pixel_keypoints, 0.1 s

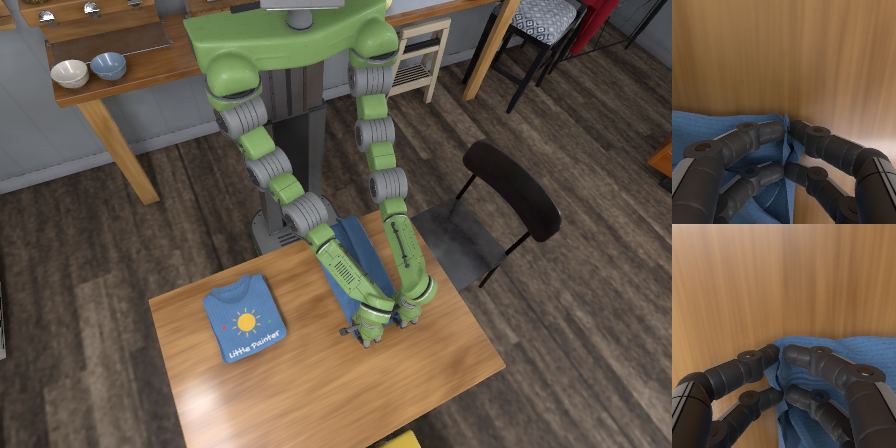R 86 337 1190, -7 50 86, -41 -80 44, 0, tips 19 -10 144, 18 7 143, -18 8 143, -18 -8 143. L 202 291 1225, -6 51 86, 42 80 -44, 0, tips 19 10 145, 18 -6 143, -18 -7 143, -18 7 144. Base. Camera 1205, 6 -50 -86

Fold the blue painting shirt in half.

R532644503527662505525657501t500520489i500472483m500471483r500530483 L570615502562635504560631501t500477487i500527483m500529482r500469480 B500500500
